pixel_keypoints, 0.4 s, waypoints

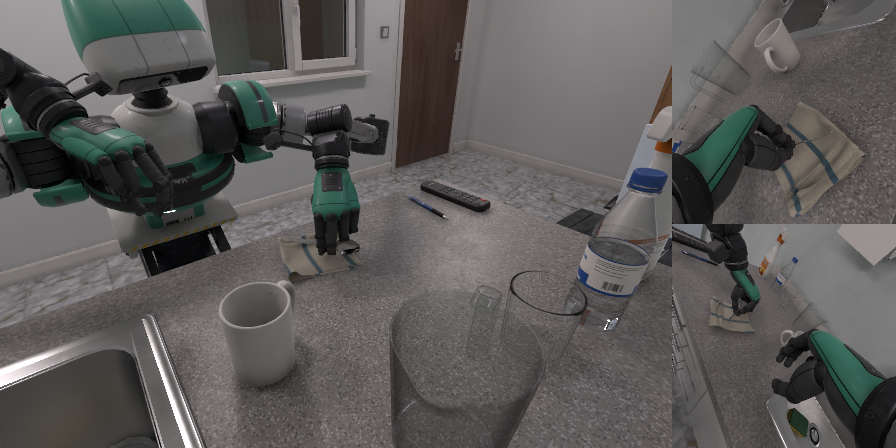R -264 -26 519, 22 88 42, 93 -6 -36, 26, tips 15 26 124, 24 67 126, 6 67 125, -10 41 66, -21 39 59. L -17 42 646, 2 87 49, -5 -49 87, 0, tips 15 -39 124, 24 -48 125, 6 -48 125, -10 -41 60, -21 -40 55. Camera 1282, -2 -87 -49

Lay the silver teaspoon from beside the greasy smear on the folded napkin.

R273345499303473498326469501t500500500r500500499l500500500 L487417480489508486489519479t500504500i500492500m500494500r500500503l500501503
